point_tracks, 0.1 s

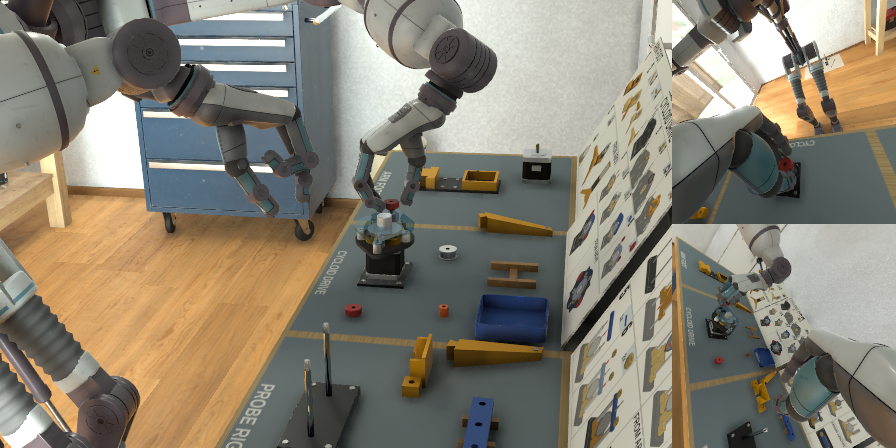R -64 -36 1257, 33 92 23, 85 -40 36, 11, tips 22 36 153, 23 81 155, 9 54 92. L 92 -46 1648, 5 92 39, 97 -13 19, 28, tips 22 -33 153, 34 -82 155, 9 -83 154. Base. Camera 691, -4 -93 -37
0: (250.8, 104.6, 1.229)
1: (273.4, 199.1, 1.251)
2: (294.9, 189.6, 1.262)
3: (0.022, 0.036, 0.153)
4: (0.023, 0.081, 0.155)
5: (0.009, 0.054, 0.092)
10: (389.0, 125.9, 1.602)
11: (404.8, 193.6, 1.653)
12: (376.8, 197.3, 1.644)
13: (0.022, -0.033, 0.153)
14: (0.034, -0.082, 0.155)
15: (0.009, -0.083, 0.154)
base: (0.000, 0.000, 0.000)

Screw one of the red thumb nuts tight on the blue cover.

0: (250.7, 104.5, 1.230)
1: (273.1, 199.1, 1.251)
2: (294.8, 189.4, 1.263)
3: (0.022, 0.035, 0.153)
4: (0.023, 0.080, 0.155)
5: (0.008, 0.054, 0.093)
10: (389.4, 124.5, 1.604)
11: (400.9, 190.8, 1.663)
12: (380.0, 198.1, 1.634)
14: (0.034, -0.081, 0.155)
15: (0.009, -0.082, 0.154)
